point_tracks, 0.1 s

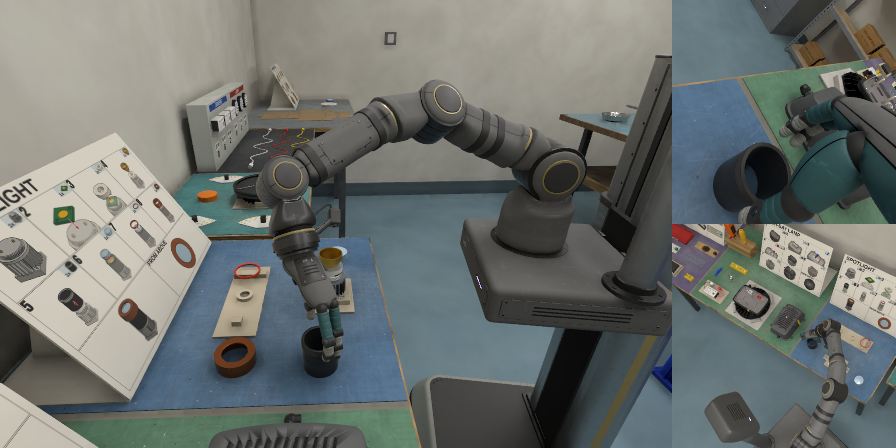R -21 152 518, 0 89 46, 40 42 -81, 70, tips 12 -2 104, 18 80 106, 3 81 106. Base. Camera 1256, 0 -89 -45
0: (318.2, 258.9, 0.463)
1: (309.1, 311.0, 0.555)
2: (332.9, 352.9, 0.482)
3: (0.012, -0.002, 0.104)
4: (0.018, 0.080, 0.106)
5: (0.003, 0.081, 0.106)
base: (0.000, 0.000, 0.000)

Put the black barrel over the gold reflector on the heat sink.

0: (318.3, 271.2, 0.471)
1: (309.9, 321.5, 0.560)
2: (332.2, 362.3, 0.491)
3: (0.012, 0.002, 0.105)
4: (0.018, 0.081, 0.106)
5: (0.003, 0.080, 0.105)
